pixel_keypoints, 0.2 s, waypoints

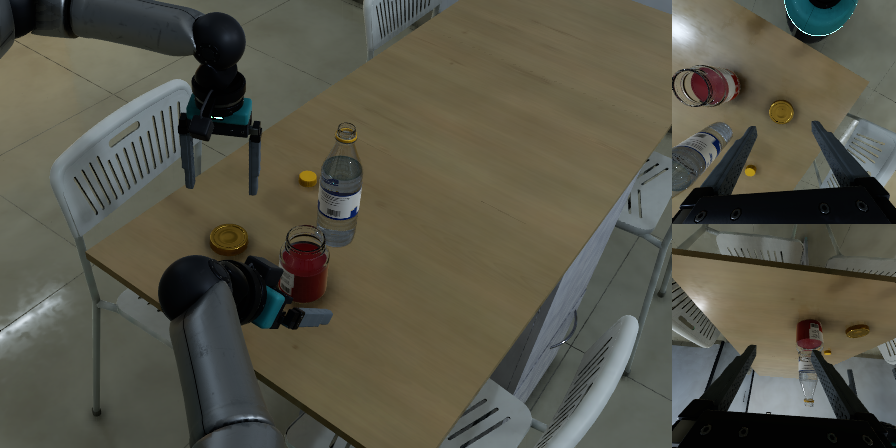R -52 92 924, 36 12 93, -82 -44 37, 80. L -165 -60 1084, -8 73 68, -99 -11 0, 80. Camera 837, 8 -73 -68

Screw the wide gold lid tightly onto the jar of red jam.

R413629546487625549419581537 L388358520356461510423453528
